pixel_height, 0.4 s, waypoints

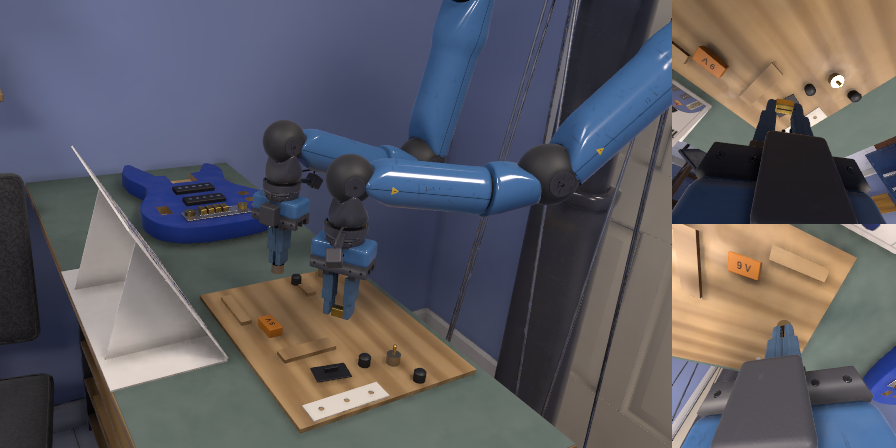R -68 543 1088, -1 100 0, -87 -1 49, 4. L 46 542 917, 0 100 0, 93 0 -38, 24. Base. Camera 652, 3 40 92, 100 -7 0

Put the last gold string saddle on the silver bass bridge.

R278255110500500500496 L338306109500500500487 B498483482
